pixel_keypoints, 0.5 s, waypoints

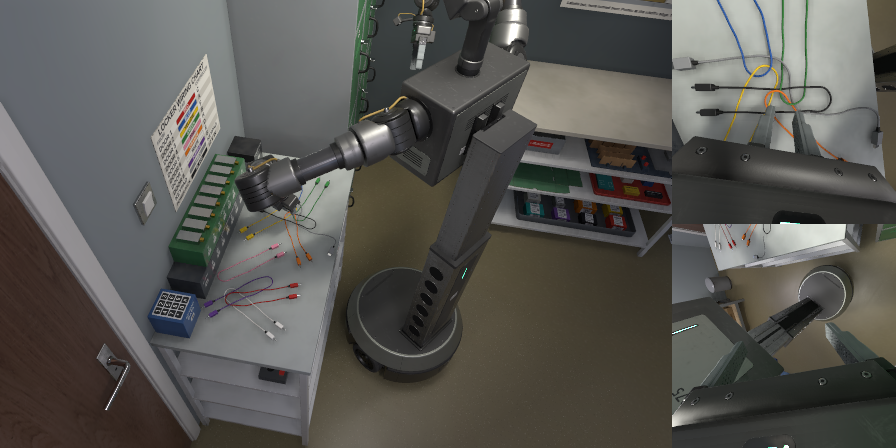R 270 -536 1578, -12 95 29, 1 -30 96, 110. L -168 -52 1683, 15 41 90, 80 49 -35, 26. Base. Camera 1348, 5 -63 -77

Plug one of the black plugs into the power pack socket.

R584206500 L442445514448462524435465508 B500500500
